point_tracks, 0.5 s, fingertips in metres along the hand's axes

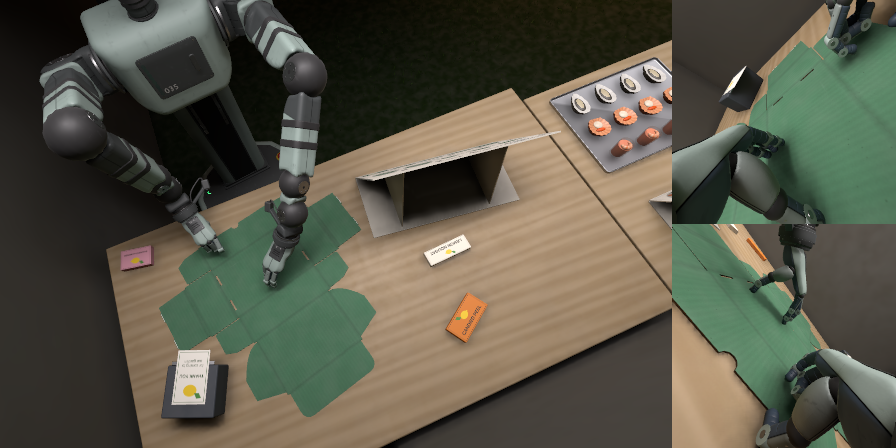R -328 56 1019, 19 50 84, 57 64 -51, 24, tips 13 13 91, 14 64 92, 5 37 62, -8 34 55. L -153 110 976, 6 38 92, 55 -79 29, 81, tips 13 8 103, 18 -88 105, 3 -91 105, -11 -90 102. Base. Camera 1732, -6 -36 -93
0: (196.1, 221.4, 0.917)
1: (214.6, 237.9, 1.030)
2: (221.1, 248.5, 1.007)
3 thumb: (0.013, 0.013, 0.091)
4 index: (0.014, 0.064, 0.092)
5 middle: (0.005, 0.037, 0.062)
6 ring: (-0.008, 0.034, 0.055)
10: (267.7, 250.5, 0.865)
11: (288.9, 249.0, 0.990)
12: (266.8, 279.8, 0.961)
13 thumb: (0.013, 0.008, 0.103)
14 index: (0.018, -0.088, 0.105)
15 middle: (0.003, -0.091, 0.105)
16 ring: (-0.011, -0.090, 0.102)
base: (0.000, 0.000, 0.000)

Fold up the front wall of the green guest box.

0: (196.7, 222.3, 0.917)
1: (216.4, 240.6, 1.026)
2: (220.6, 247.6, 1.011)
3 thumb: (0.015, 0.019, 0.089)
5 middle: (0.005, 0.037, 0.063)
10: (268.6, 251.5, 0.873)
11: (288.5, 250.6, 0.997)
12: (269.1, 277.8, 0.973)
13 thumb: (0.012, 0.007, 0.103)
14 index: (0.018, -0.090, 0.105)
15 middle: (0.005, -0.083, 0.106)
